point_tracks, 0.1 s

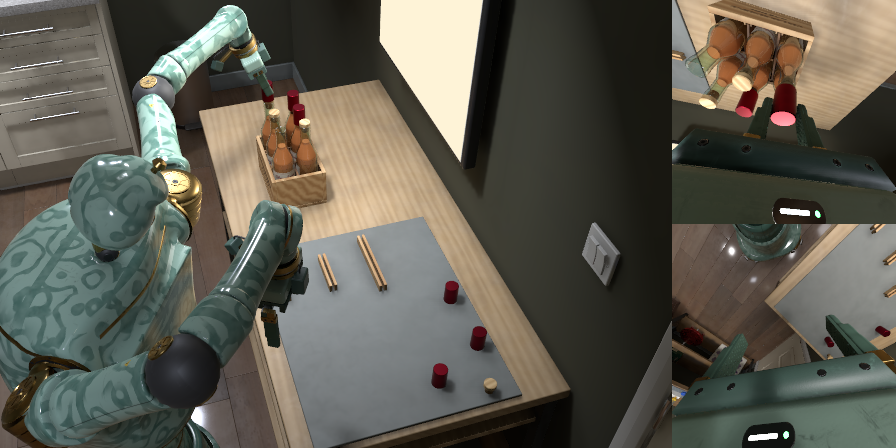R -91 156 1253, 1 72 69, 23 -68 70, 110. L -183 -360 1888, 34 61 72, -28 -66 70, 33. Base. Camera 2161, -1 -72 -69
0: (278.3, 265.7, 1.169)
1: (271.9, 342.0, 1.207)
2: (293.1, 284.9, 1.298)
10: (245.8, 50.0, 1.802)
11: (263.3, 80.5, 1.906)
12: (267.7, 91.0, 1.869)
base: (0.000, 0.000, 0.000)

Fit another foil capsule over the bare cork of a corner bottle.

0: (278.2, 265.7, 1.169)
1: (271.9, 342.0, 1.207)
2: (293.1, 284.9, 1.298)
10: (246.1, 50.7, 1.803)
11: (264.0, 82.2, 1.904)
12: (267.5, 90.7, 1.874)
